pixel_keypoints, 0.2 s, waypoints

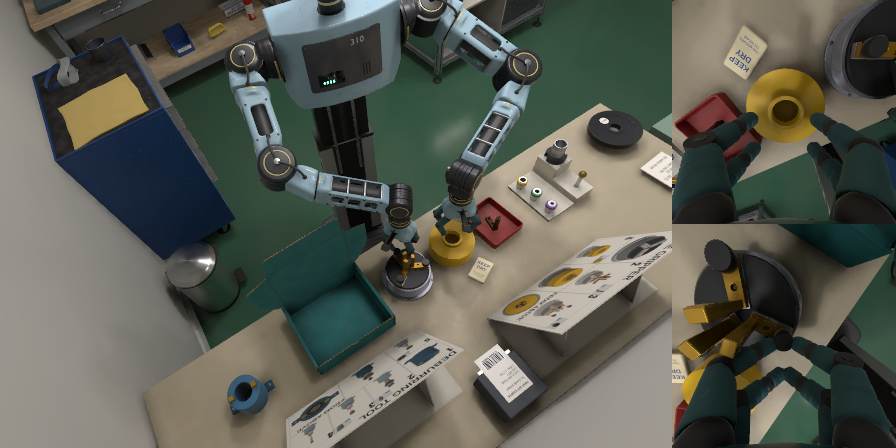R 186 60 1175, 14 53 84, -84 -38 38, 13, tips 18 -15 130, 19 14 130, -19 5 128, -19 -5 128. L 338 4 1148, 15 53 84, -99 11 10, 53, tips 19 35 131, 19 -35 131, -19 -34 131, -19 35 131. Base. Camera 1138, -15 -53 -84

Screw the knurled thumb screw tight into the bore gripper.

R562498499569535497556526500t500498500i500502500m500502500r500498500 L622464500602503500632498500t500500500m500500500r500499501 B500500500
